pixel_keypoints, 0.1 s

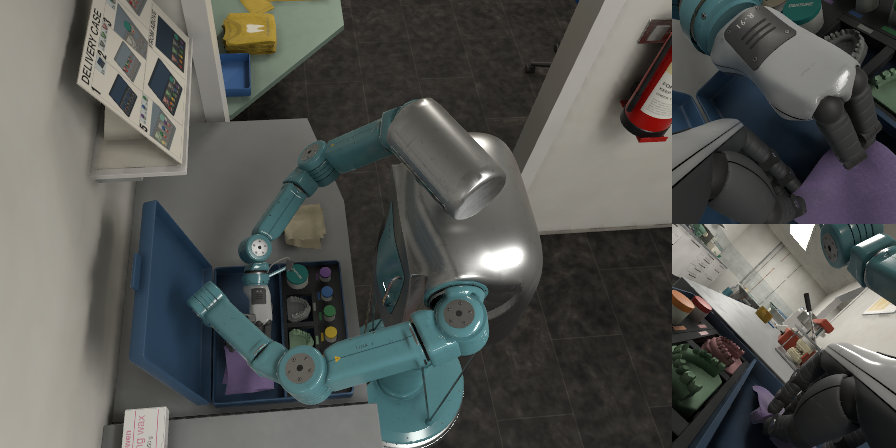R -174 282 1475, -3 89 46, 12 46 -88, 0, tips 15 38 125, 20 55 125, 4 49 127. L -250 286 1468, 6 88 47, 7 47 -88, 1, tips 15 -34 124, 21 -50 125, 4 -50 125. Base. Camera 1454, 4 -54 -84

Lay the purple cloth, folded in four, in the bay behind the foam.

R426611504427665508427676504t501512496i500495498m501495497 L389614504396676508396671504t501489497i499506498m500502499 B500500500
